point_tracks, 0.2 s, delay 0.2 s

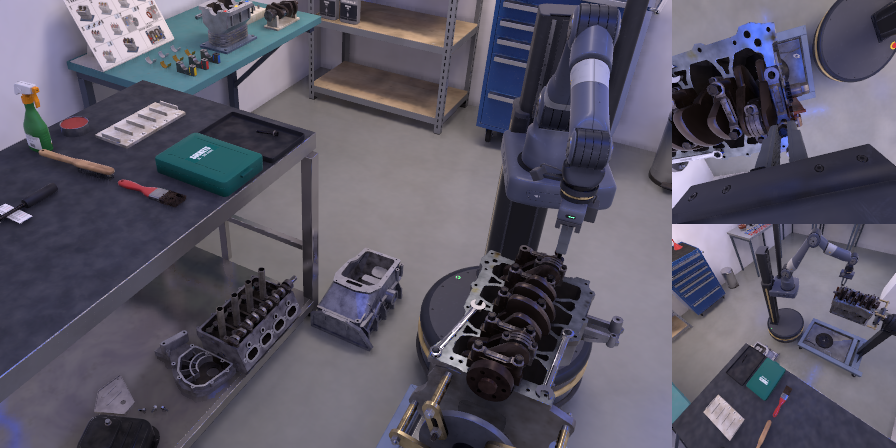R 464 42 1348, -1 81 59, 41 -53 74, 13. Base. Camera 1864, 2 -80 -60
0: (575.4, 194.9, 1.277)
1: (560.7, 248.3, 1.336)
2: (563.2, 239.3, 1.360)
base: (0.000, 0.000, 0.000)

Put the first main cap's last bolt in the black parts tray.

0: (575.4, 195.0, 1.277)
1: (561.9, 246.7, 1.340)
2: (562.0, 240.8, 1.356)
